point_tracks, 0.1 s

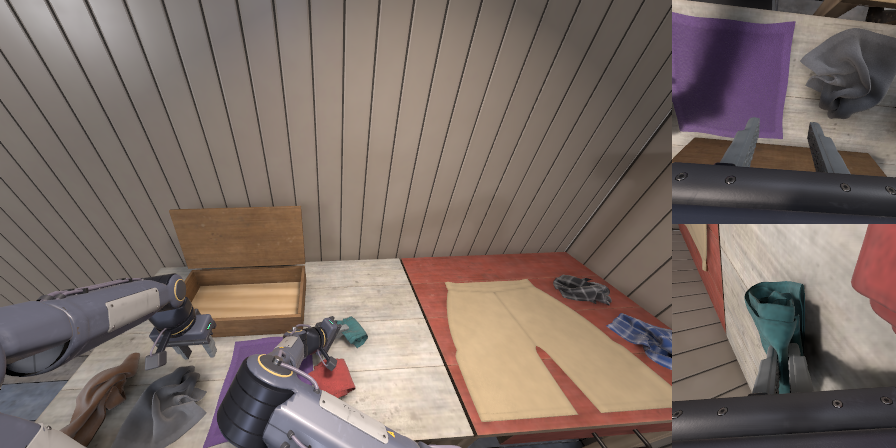R 29 378 800, 65 16 75, -43 89 18, 9. L -338 318 555, 1 83 56, -100 5 -6, 51. Base. Camera 796, 0 -83 -56
0: (319.7, 336.2, 0.711)
1: (344.8, 325.6, 0.798)
2: (341.4, 332.1, 0.803)
10: (179.4, 323.4, 0.488)
11: (183.8, 352.3, 0.553)
12: (213.3, 350.0, 0.557)
base: (0.000, 0.000, 0.000)

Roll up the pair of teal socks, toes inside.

0: (319.1, 337.3, 0.710)
1: (344.2, 326.7, 0.797)
2: (341.2, 332.4, 0.802)
10: (179.3, 323.5, 0.488)
11: (183.6, 352.3, 0.553)
12: (213.2, 350.1, 0.557)
